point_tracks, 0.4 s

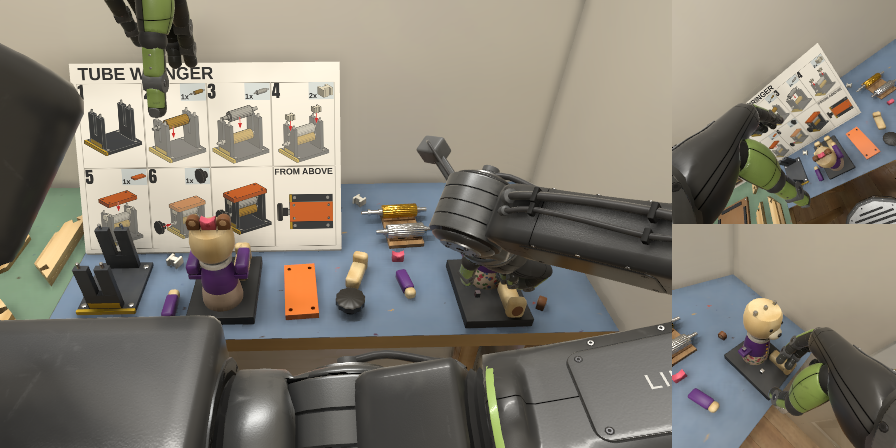R 194 64 639, -11 56 82, 93 -24 29, 33, tips 14 23 124, 24 71 125, 6 71 125, -9 41 66, -21 39 59. L -159 -141 474, 0 78 62, 4 62 -78, 96, tips 15 12 123, 21 -106 124, 4 -106 125, -13 -107 122, -28 -104 102. Camera 546, 0 -78 -62
0: (523.1, 219.6, 0.541)
1: (466.3, 277.5, 0.631)
2: (500.7, 266.7, 0.647)
3: (0.014, 0.023, 0.124)
4: (0.024, 0.071, 0.125)
5: (0.006, 0.071, 0.125)
6: (-0.009, 0.041, 0.066)
7: (-0.021, 0.039, 0.059)
10: (140.6, -66.4, 0.399)
11: (155.7, 102.3, 0.428)
12: (183.1, 55.2, 0.519)
13: (0.015, 0.012, 0.123)
14: (0.021, -0.106, 0.124)
15: (0.004, -0.106, 0.125)
16: (-0.013, -0.107, 0.122)
17: (-0.028, -0.104, 0.102)

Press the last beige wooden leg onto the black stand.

0: (503.9, 208.7, 0.545)
1: (448.3, 275.3, 0.625)
2: (475.1, 257.4, 0.651)
3: (0.015, 0.024, 0.124)
10: (140.7, -66.5, 0.399)
11: (155.9, 102.3, 0.428)
12: (183.2, 55.1, 0.519)
